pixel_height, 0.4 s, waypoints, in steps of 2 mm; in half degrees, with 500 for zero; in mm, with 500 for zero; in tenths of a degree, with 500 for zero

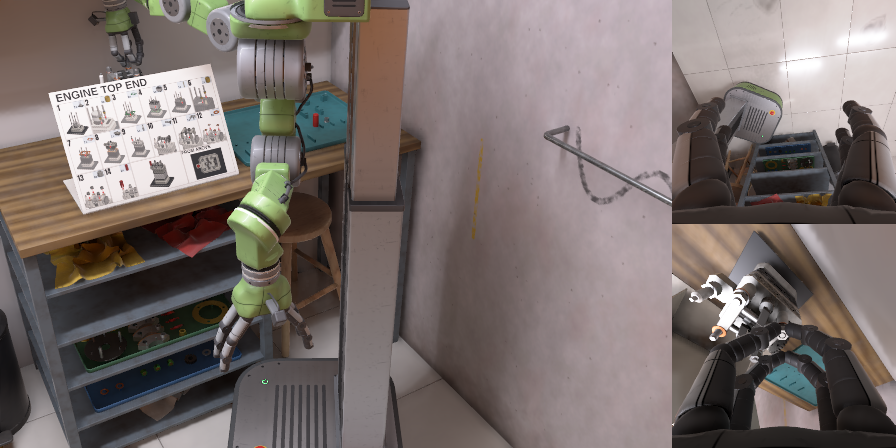R -554 753 1990, 16 99 -2, 19 -1 98, 2, tips 20 -10 144, 18 9 146, -18 5 145, -18 -4 145. L -102 857 943, 0 100 0, -92 0 -40, 126, tips 18 74 147, 18 -74 147, -18 -74 147, -18 74 147. Base. Camera 1782, 1 54 84, 100 -2 0

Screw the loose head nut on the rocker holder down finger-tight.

R132060516499498499503t500498500i500501500m500501500r500499500 L263346462500500500500 B500500501
